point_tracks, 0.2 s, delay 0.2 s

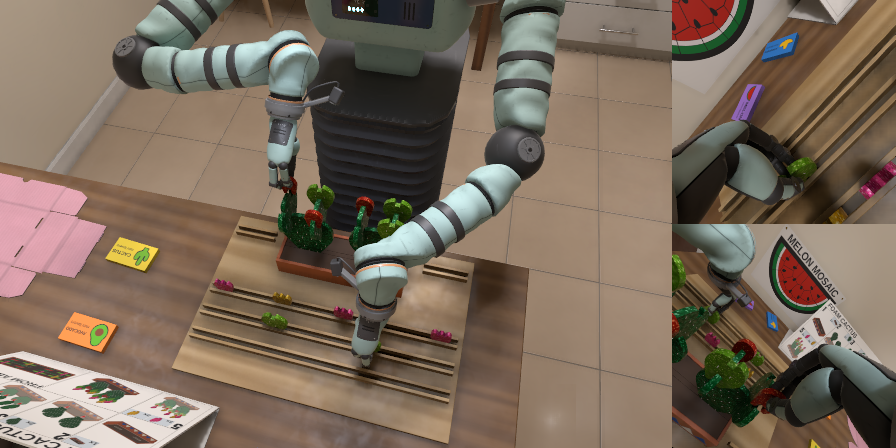R -85 -80 898, 4 56 83, -32 79 -52, 5, tips 13 31 104, 18 48 105, 4 49 105. L 55 212 912, 13 33 94, 24 -93 29, 12, tips 13 -27 104, 18 -50 105, 3 -52 105. Base. Camera 934, -6 -56 -83
0: (278.4, 129.1, 0.799)
1: (289.8, 172.3, 0.905)
2: (284.5, 182.8, 0.891)
3: (0.013, 0.031, 0.104)
4: (0.018, 0.048, 0.105)
5: (0.004, 0.049, 0.105)
10: (360.0, 332.8, 0.800)
11: (367.4, 332.3, 0.917)
12: (363.5, 349.8, 0.907)
13: (0.013, -0.027, 0.104)
14: (0.018, -0.050, 0.105)
15: (0.003, -0.052, 0.105)
base: (0.000, 0.000, 0.000)

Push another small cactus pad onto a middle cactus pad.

0: (279.9, 134.5, 0.811)
1: (290.5, 177.6, 0.915)
2: (285.9, 186.6, 0.904)
3: (0.013, 0.033, 0.104)
4: (0.018, 0.046, 0.105)
5: (0.004, 0.048, 0.104)
10: (360.3, 332.4, 0.801)
11: (367.1, 334.5, 0.917)
12: (364.2, 347.5, 0.910)
13: (0.013, -0.032, 0.104)
14: (0.018, -0.045, 0.105)
15: (0.004, -0.050, 0.105)
